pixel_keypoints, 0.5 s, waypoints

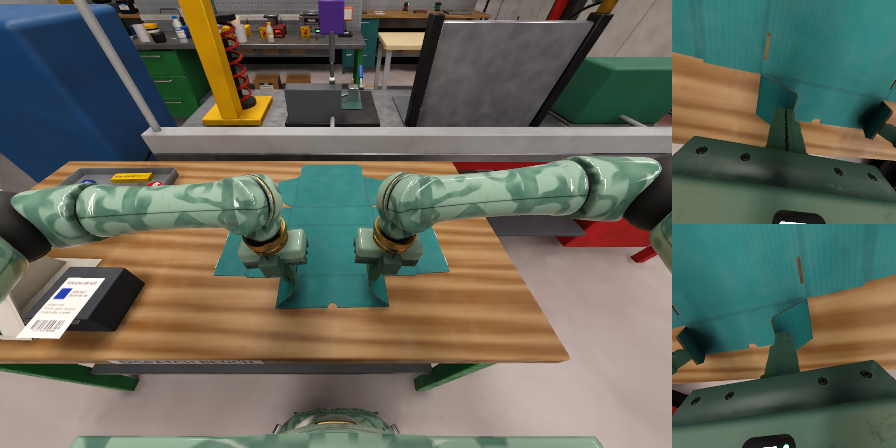R 79 105 476, -12 66 74, 99 7 9, 0. L -97 108 474, 12 66 74, 99 -9 -8, 1. Base. Head 0 48. Camera 497, 0 -67 -75

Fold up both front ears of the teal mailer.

R544545595523588575531589577 L444548594469589574457592577 B500500500
